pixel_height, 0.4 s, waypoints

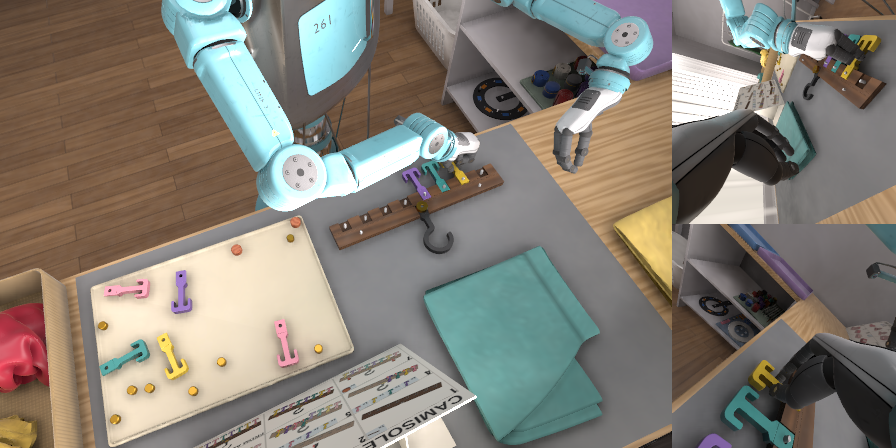R 232 860 630, 6 100 5, 91 -7 41, 0, tips 16 36 124, 17 55 126, 7 45 63. L 422 734 539, 18 86 -47, 86 10 51, 10, tips 15 -34 124, 21 -59 125, 4 -59 125. Base. Camera 880, -4 87 49, 100 5 0

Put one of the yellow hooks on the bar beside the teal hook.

R454166018500500500501t502522491i504477489m500500500 L572161147500500500501t500500500i500500500m500500500
